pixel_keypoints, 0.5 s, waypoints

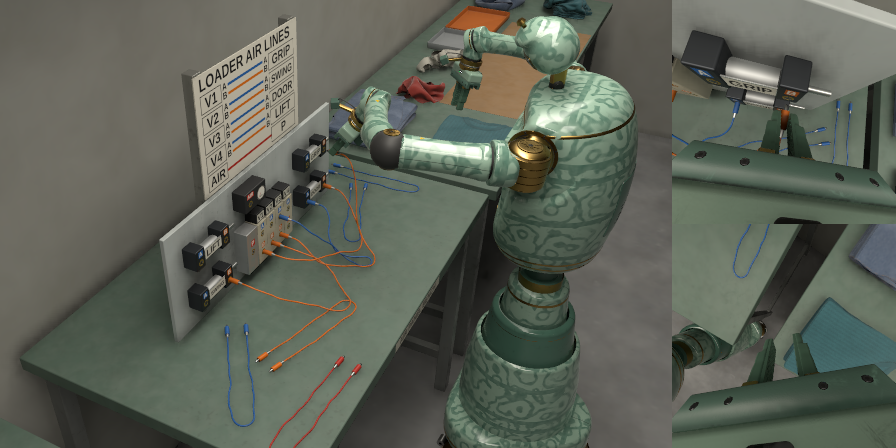R 385 -381 2333, -21 84 50, -32 -54 78, 26. L -3 -212 2095, -52 52 68, 45 -51 73, 11. Base. Camera 1234, 1 -82 -57

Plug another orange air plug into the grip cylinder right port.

R632267499623324499616316499 L513347504493382502489387505 B500500500
